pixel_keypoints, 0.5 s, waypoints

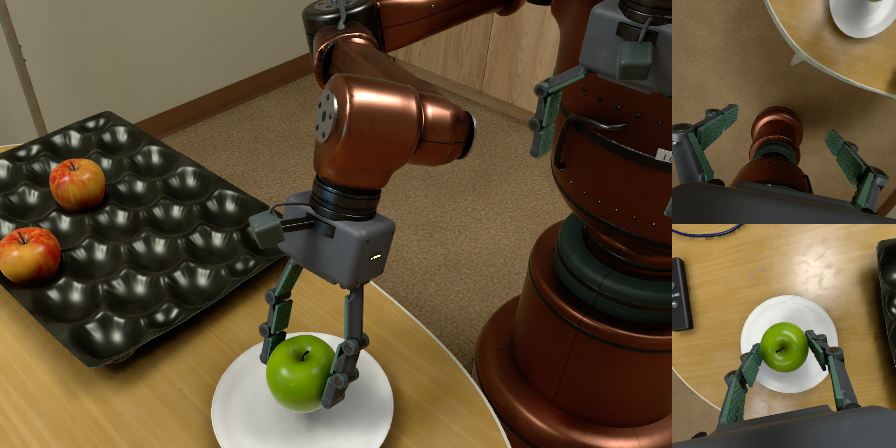R -34 147 676, -22 90 38, -77 -40 50, 74. L 279 -45 679, 0 78 63, -71 -44 55, 138. Camera 618, 0 -78 -63

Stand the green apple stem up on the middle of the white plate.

R492587524500766526438700521 L797276500
